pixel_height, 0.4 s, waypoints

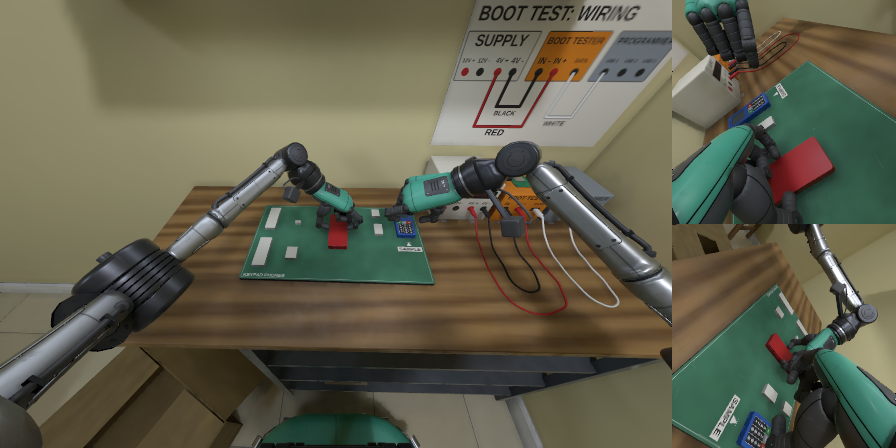R 162 356 355, -2 94 34, -100 -3 2, 25, tips 16 19 107, 17 75 108, 6 44 74, -10 40 66, -21 39 59. L 5 439 404, 0 100 -7, -100 0 5, 26, tips 16 -19 107, 16 -76 107, 6 -43 69, -10 -41 61, -21 -40 55. Base. Head 0 36. Camera 454, 0 72 70, 100 0 0

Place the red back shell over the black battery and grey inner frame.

R407220098499500500500i500500500m500500500r500500499l501500500 L337229014500500500499t499500500i500500501m500500501r500500500l500500500 B500500500
